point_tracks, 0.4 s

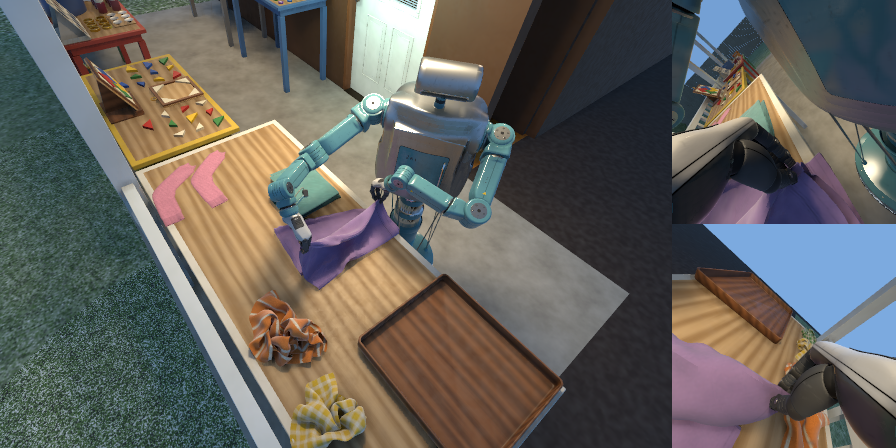R -111 84 1226, 1 70 72, 51 61 -61, 0, tips 14 36 125, 17 51 125, 5 50 125. L 183 -104 1461, 0 67 74, 66 56 -50, 2, tips 13 -38 125, 21 -55 126, 5 -55 126. Base. Camera 1970, 4 -64 -77
0: (300.7, 222.9, 1.141)
1: (302.3, 244.9, 1.232)
2: (304.8, 248.6, 1.220)
3: (0.014, 0.036, 0.125)
4: (0.017, 0.051, 0.125)
5: (0.005, 0.050, 0.125)
10: (381.6, 176.4, 1.372)
11: (380.6, 199.7, 1.456)
12: (376.9, 196.9, 1.467)
13: (0.013, -0.038, 0.125)
14: (0.021, -0.055, 0.126)
15: (0.005, -0.055, 0.126)
base: (0.000, 0.000, 0.000)

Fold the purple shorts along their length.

0: (300.6, 223.0, 1.141)
1: (302.2, 245.0, 1.232)
2: (304.8, 248.7, 1.220)
3: (0.018, 0.058, 0.117)
4: (0.019, 0.038, 0.120)
5: (0.005, 0.044, 0.122)
10: (381.6, 176.3, 1.372)
11: (380.4, 199.5, 1.456)
12: (377.0, 197.0, 1.467)
13: (0.017, -0.060, 0.116)
14: (0.020, -0.040, 0.120)
15: (0.005, -0.047, 0.122)
